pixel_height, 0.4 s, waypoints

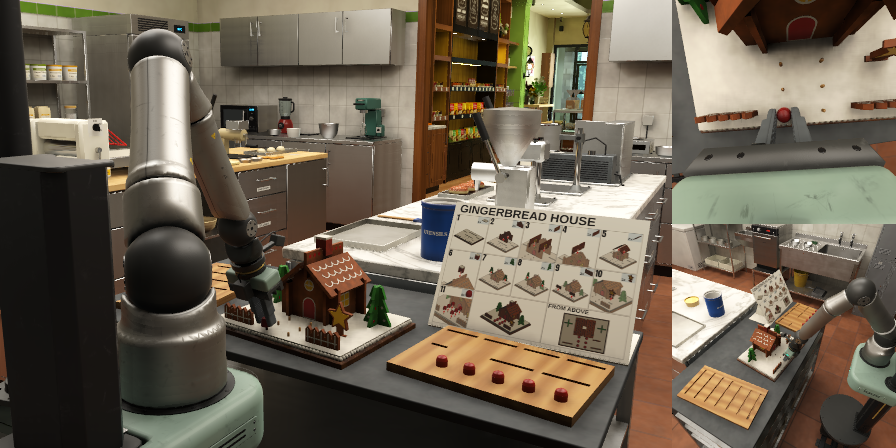R -145 474 1310, 20 94 28, 80 0 -59, 21. Base. Camera 525, 0 20 98, 100 -1 0

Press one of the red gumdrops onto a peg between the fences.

R265323038500500500479 B500500500
